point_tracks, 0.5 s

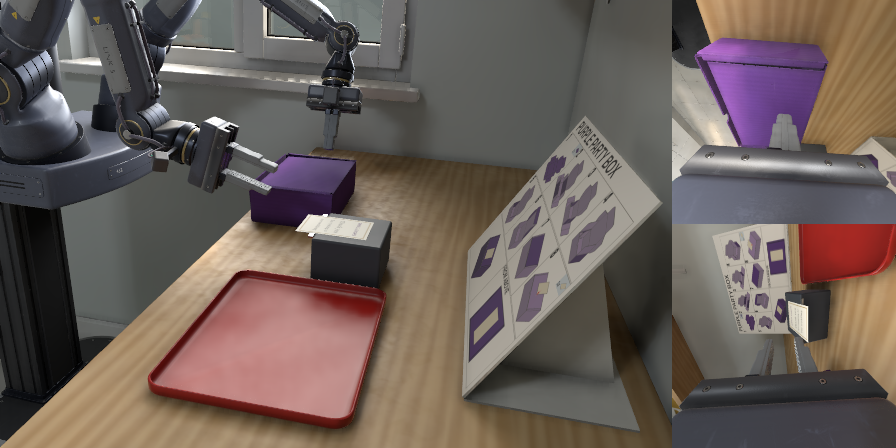R -113 -75 941, 92 39 -8, -33 84 42, 30. L -15 -171 1241, -13 99 1, 97 13 -20, 0. Base. Camera 437, 5 -92 -38
0: (198.9, 148.3, 0.950)
1: (269.5, 163.0, 0.931)
2: (261.0, 189.9, 0.952)
10: (335.2, 87.5, 1.240)
11: (332.7, 143.7, 1.239)
12: (323.6, 142.7, 1.243)
base: (0.000, 0.000, 0.000)

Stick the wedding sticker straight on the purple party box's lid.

0: (220.2, 190.8, 0.966)
1: (290.5, 200.3, 0.942)
2: (284.0, 226.9, 0.963)
10: (335.3, 87.6, 1.240)
11: (332.8, 143.8, 1.239)
12: (323.8, 142.9, 1.243)
